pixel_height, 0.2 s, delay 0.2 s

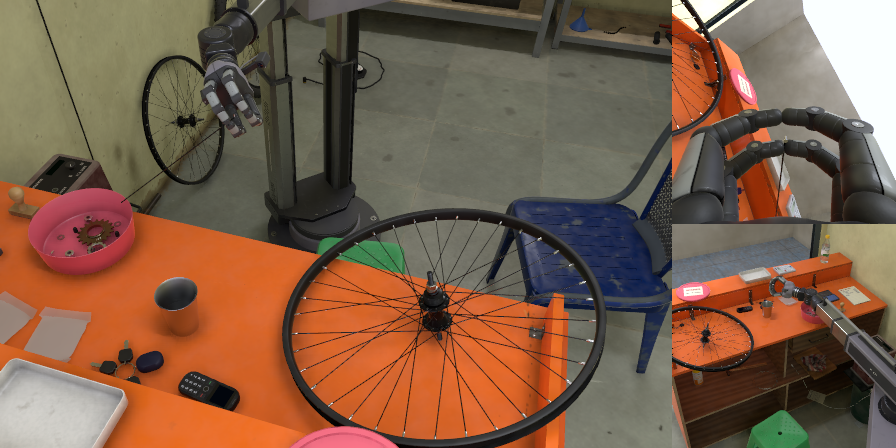R -158 586 841, 28 0 -96, -42 -90 -12, 0, tips 18 -8 130, 18 5 130, -18 7 131, -18 -8 131. Camera 957, 1 70 71, 100 -1 0

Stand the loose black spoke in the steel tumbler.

R229130372505500482500t500501500i500499499m500497499r500504498
